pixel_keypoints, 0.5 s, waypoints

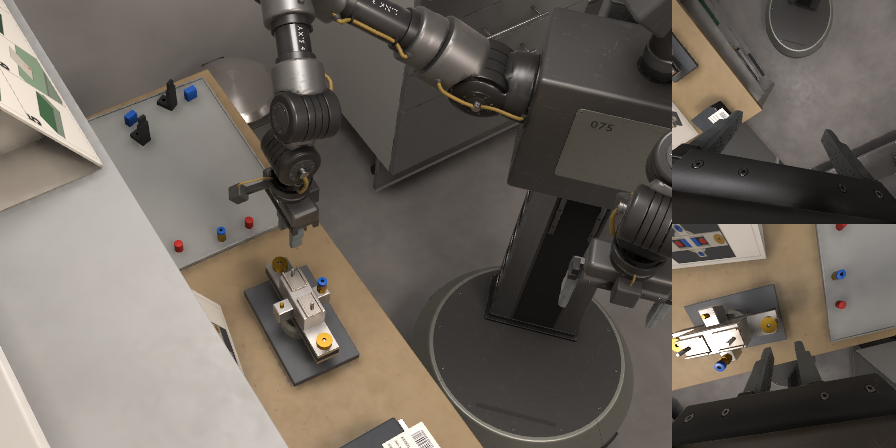R -77 13 1648, -4 57 82, -47 -73 49, 30. L 376 115 1357, -5 57 82, 97 24 -11, 110. Base. Camera 1502, 5 -57 -82

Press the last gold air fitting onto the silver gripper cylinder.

R382428556391505554380474553 L796554500 B500500500
